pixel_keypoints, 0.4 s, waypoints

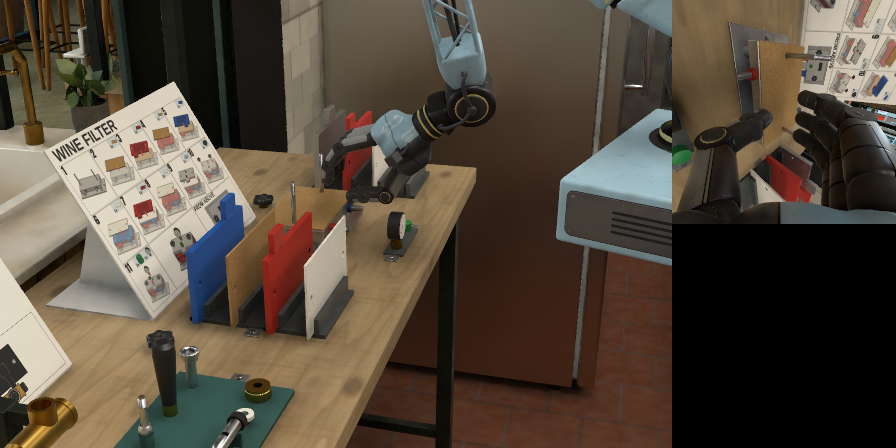R 19 -77 1644, -73 49 47, -61 -78 -13, 31, tips 0 -28 176, 30 26 178, 0 26 178, -30 25 178. Camera 684, -2 -92 -39

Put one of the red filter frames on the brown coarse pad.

R551316469520402469500377473t500501500i500500500m500500500r500500500
